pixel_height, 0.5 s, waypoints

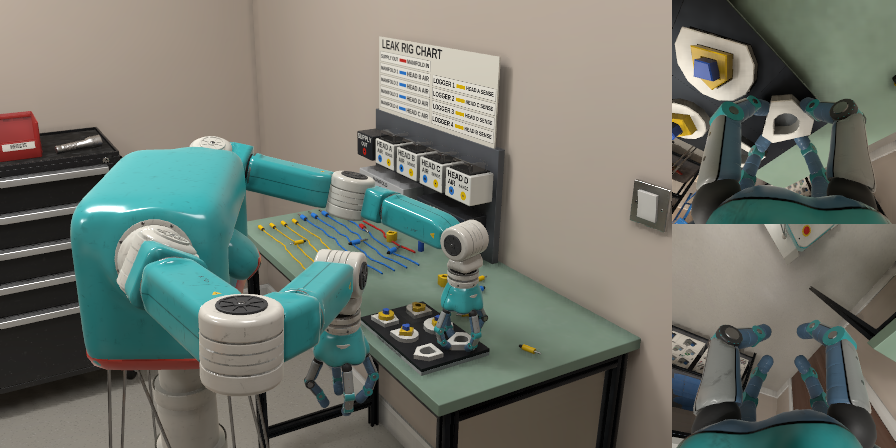R -2 653 975, 0 100 0, 98 0 20, 41, tips 0 -28 123, 28 0 123, 0 27 123, -27 0 123. L 234 726 1279, 0 100 0, 89 0 45, 49, tips 0 32 123, 27 0 122, 0 -30 122, -26 0 122. Base. Camera 752, -1 35 94, 100 2 0

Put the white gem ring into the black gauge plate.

R342397100500500500499t500500500i500500500m500500500r500500500 L459339027500500500505t500503500i503500500m500497500r497500500 B500500500
